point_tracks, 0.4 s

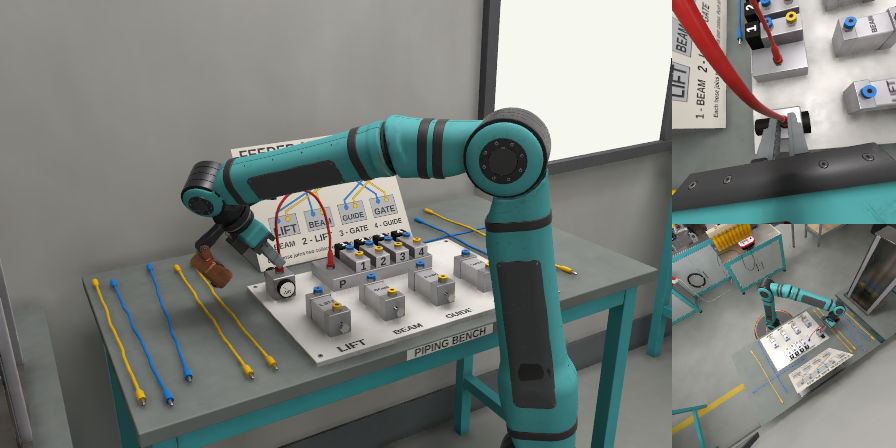R -124 74 1332, 52 62 59, 54 30 -79, 12. Camera 623, -3 -94 -35
0: (240.5, 222.5, 1.262)
1: (271.9, 256.1, 1.345)
2: (279.0, 261.3, 1.320)

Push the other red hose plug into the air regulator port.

0: (240.7, 223.4, 1.263)
1: (270.6, 255.8, 1.351)
2: (280.8, 263.3, 1.315)
